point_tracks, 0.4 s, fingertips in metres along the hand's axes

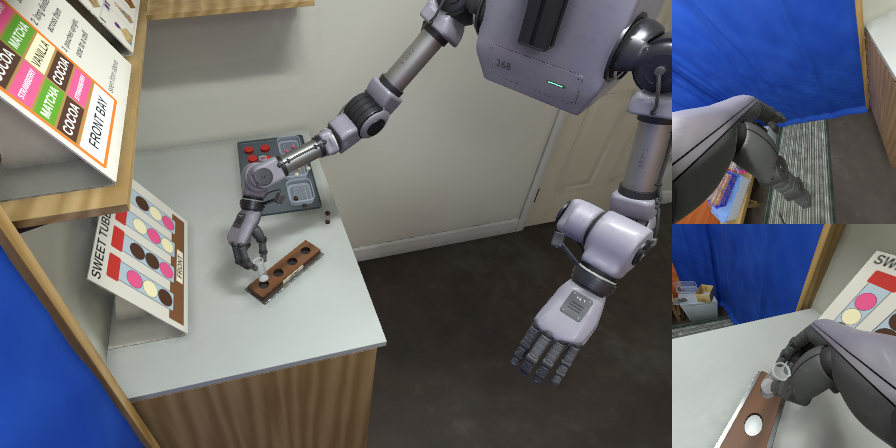R -205 100 1244, 28 84 47, -63 53 -57, 19, tips 15 29 124, 22 64 125, 5 61 125, -12 43 56, -28 39 51. L 354 210 828, 0 72 70, 72 -48 50, 96, tips 15 12 123, 26 -105 124, 5 -106 125, -16 -106 122, -40 -102 103. Base. Camera 1040, 0 -72 -70
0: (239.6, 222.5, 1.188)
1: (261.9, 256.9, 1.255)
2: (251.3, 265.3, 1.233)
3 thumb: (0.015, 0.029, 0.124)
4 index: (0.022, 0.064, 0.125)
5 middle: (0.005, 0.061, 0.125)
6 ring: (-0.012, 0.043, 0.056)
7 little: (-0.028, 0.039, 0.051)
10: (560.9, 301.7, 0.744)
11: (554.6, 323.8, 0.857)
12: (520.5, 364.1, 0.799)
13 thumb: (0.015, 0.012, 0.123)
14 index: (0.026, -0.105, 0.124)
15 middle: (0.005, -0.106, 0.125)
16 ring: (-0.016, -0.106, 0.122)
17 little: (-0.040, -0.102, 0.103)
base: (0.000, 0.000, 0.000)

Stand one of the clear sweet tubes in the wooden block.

0: (239.8, 224.1, 1.191)
1: (260.2, 259.7, 1.254)
2: (253.6, 265.0, 1.240)
3 thumb: (0.017, 0.044, 0.120)
4 index: (0.021, 0.055, 0.123)
5 middle: (0.005, 0.056, 0.124)
7 little: (-0.028, 0.040, 0.051)
10: (561.0, 301.7, 0.744)
11: (554.7, 323.8, 0.857)
12: (520.6, 364.1, 0.799)
